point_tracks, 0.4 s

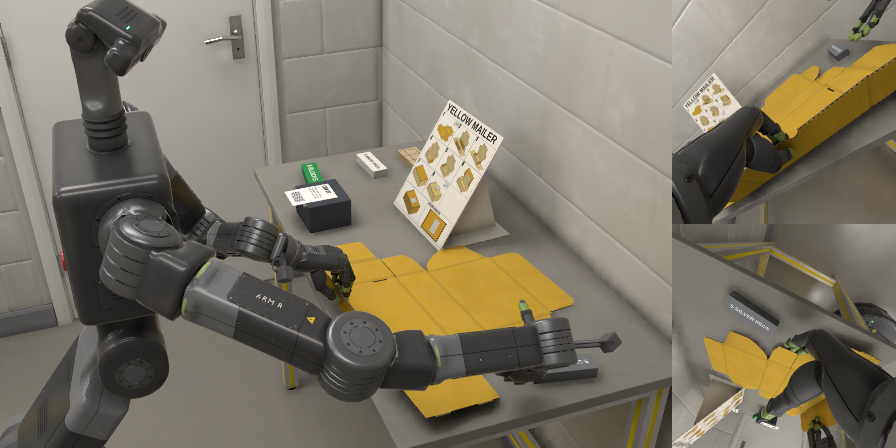R 325 197 1368, -4 -39 92, 3 92 39, 96, tips 15 -12 123, 21 106 124, 4 106 125, -13 107 121, -28 104 102. L 11 143 1547, 30 77 56, -90 42 -9, 0, tips 16 -38 124, 20 -51 125, 6 -50 125, -13 -48 121, -28 -49 109. Base. Camera 1802, -3 -86 -51
0: (539.9, 374.1, 1.258)
1: (522.5, 306.3, 1.346)
2: (518.6, 363.7, 1.391)
3: (0.015, -0.012, 0.123)
4: (0.021, 0.106, 0.124)
5: (0.004, 0.106, 0.125)
6: (-0.013, 0.107, 0.121)
7: (-0.028, 0.104, 0.102)
10: (321.8, 249.5, 1.479)
11: (335.8, 297.3, 1.546)
12: (345.0, 293.0, 1.548)
13: (0.016, -0.038, 0.124)
14: (0.020, -0.051, 0.125)
15: (0.006, -0.050, 0.125)
16: (-0.013, -0.048, 0.121)
17: (-0.028, -0.049, 0.109)
base: (0.000, 0.000, 0.000)

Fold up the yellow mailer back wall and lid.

0: (539.9, 374.0, 1.258)
1: (522.5, 306.3, 1.346)
2: (518.6, 363.6, 1.391)
6: (-0.013, 0.107, 0.122)
7: (-0.028, 0.105, 0.103)
10: (307.4, 236.1, 1.456)
11: (325.3, 284.4, 1.523)
12: (334.5, 279.8, 1.523)
13: (0.019, -0.069, 0.107)
14: (0.019, -0.033, 0.117)
15: (0.005, -0.041, 0.121)
16: (-0.012, -0.043, 0.119)
